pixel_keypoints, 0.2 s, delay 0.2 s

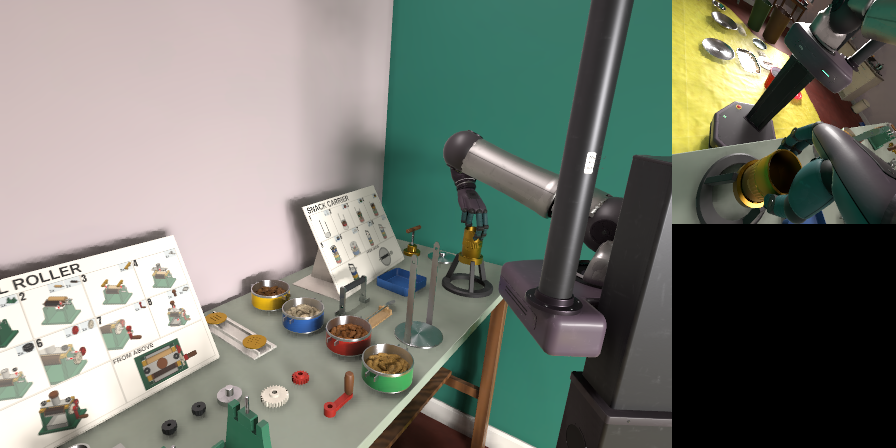R 430 28 1288, -3 96 29, 14 29 -95, 51, tips 15 12 124, 25 79 125, 6 78 126, -10 43 56, -22 41 51. Base. Camera 582, 2 -95 -30

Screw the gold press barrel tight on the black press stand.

R640454500629504510644518489t500486499i499516499m500515499r500498504l501498503 B500500500
